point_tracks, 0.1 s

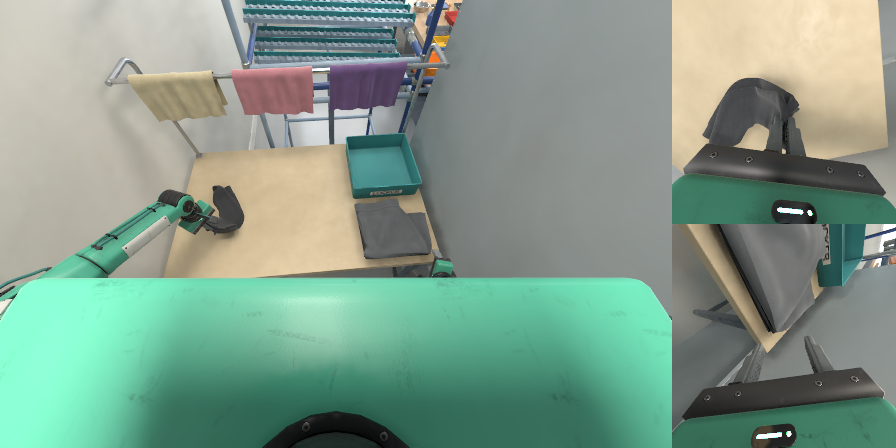R 352 132 813, 18 -36 92, 8 -92 -38, 60. L -492 10 882, -1 36 93, -49 81 -32, 6. Base. Head 0 62. Camera 901, 0 -47 -88
0: (440.4, 278.9, 0.703)
1: (429.5, 268.7, 0.828)
2: (434.9, 249.8, 0.798)
10: (192.4, 213.5, 0.770)
11: (207.9, 228.3, 0.878)
12: (212.3, 222.9, 0.886)
base: (0.000, 0.000, 0.000)
head: (-0.001, 1.082)

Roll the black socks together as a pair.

0: (439.9, 278.2, 0.691)
1: (428.4, 267.7, 0.816)
2: (434.3, 248.6, 0.786)
10: (191.3, 206.0, 0.747)
11: (207.7, 220.6, 0.857)
12: (211.7, 215.7, 0.864)
head: (-0.002, 1.082)
